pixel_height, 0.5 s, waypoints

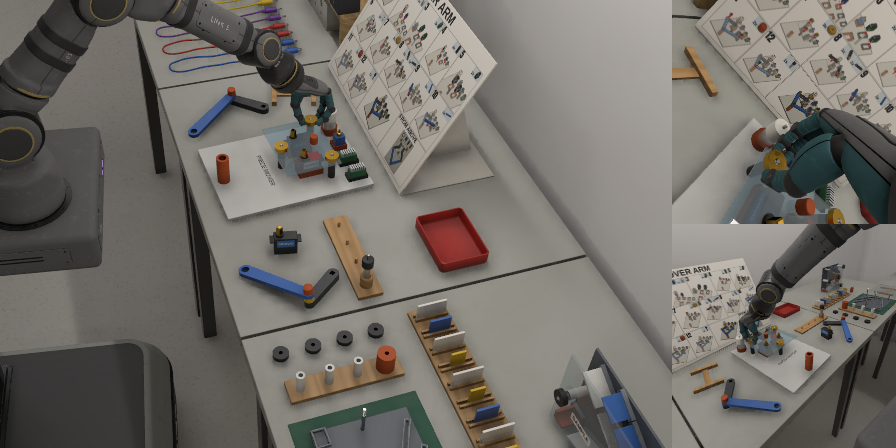R -6 1073 1354, 0 100 -1, 93 1 36, 17, tips 14 22 104, 19 53 105, 4 51 105. Camera 1134, 3 71 71, 100 -4 0

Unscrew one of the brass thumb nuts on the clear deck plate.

R311118061500415500486t500517495i499487495m500495498
